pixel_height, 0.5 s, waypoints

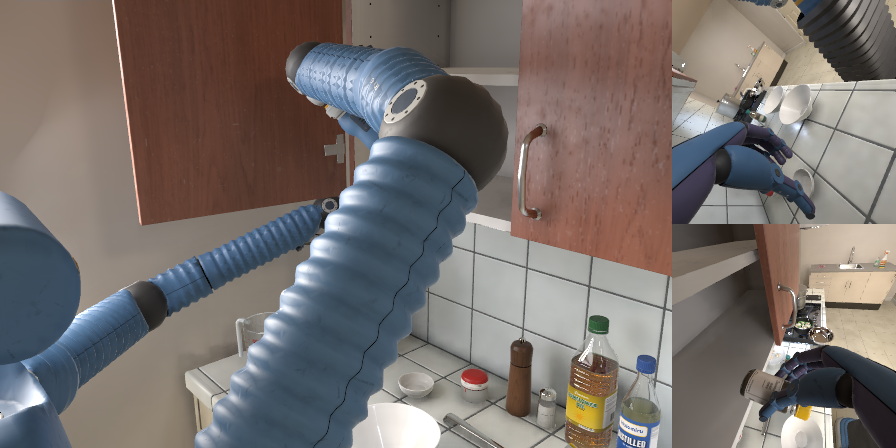R 119 193 1040, 46 73 51, 51 26 -82, 40, tips 19 24 145, 26 80 144, 6 78 145, -10 102 138. L 30 575 1308, 18 98 3, -34 4 94, 61, tips 15 -4 143, 23 -79 142, 6 -79 142, -11 -80 137. Camera 783, -1 27 96, 100 3 0

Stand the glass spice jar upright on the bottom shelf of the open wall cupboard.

R408165589555588562485t500506499i499493499m500492498r500500500 L355306207500500500499t500500500i500500500m500500500r500501500
